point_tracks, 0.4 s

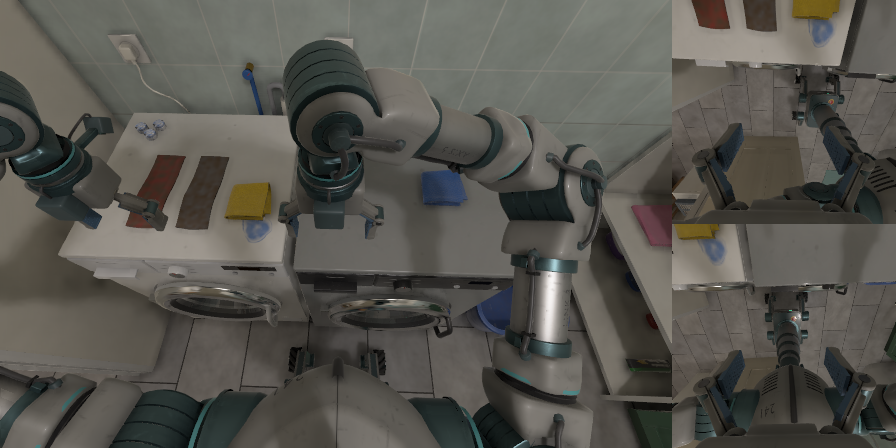R -6 10 421, 0 49 87, 100 3 -1, 96. L -331 0 466, 0 48 88, 100 3 -1, 96. Base. Head 2 61. Camera 1558, 0 -49 -87
0: (329.7, 178.3, 0.316)
1: (290.7, 229.1, 0.421)
2: (370.8, 231.3, 0.420)
10: (69.3, 176.1, 0.361)
11: (164.8, 223.9, 0.465)
12: (93.2, 221.9, 0.467)
base: (0.000, 0.000, 0.000)
head: (0.030, 1.058)

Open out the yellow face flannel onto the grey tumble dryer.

0: (319.6, 178.9, 0.316)
1: (283.9, 229.7, 0.421)
2: (364.0, 231.6, 0.419)
10: (62.5, 177.7, 0.363)
11: (159.6, 224.7, 0.467)
12: (88.7, 223.1, 0.469)
base: (0.000, 0.004, 0.000)
